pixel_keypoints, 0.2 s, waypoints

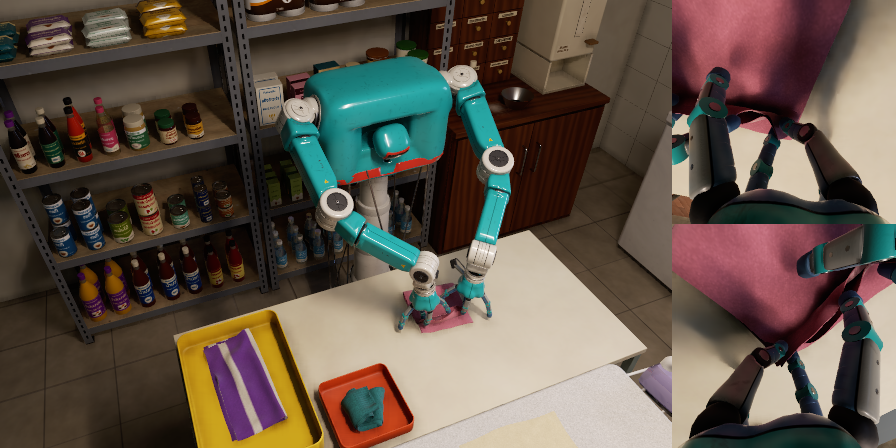R 259 277 1639, 10 75 65, 32 60 -74, 0, tips 0 -3 125, 76 0 122, 0 9 128, -75 0 122. L 382 250 1669, -8 78 62, 28 -58 77, 0, tips 0 2 124, 75 0 122, 0 -9 128, -75 0 122. Base. Camera 1307, -2 -76 -64

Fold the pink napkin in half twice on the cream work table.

R587599501585637500588644500t500513492i500500500m500478488r499500500 L634580501626619502626629498t500489494i501500500m500522488r499500500
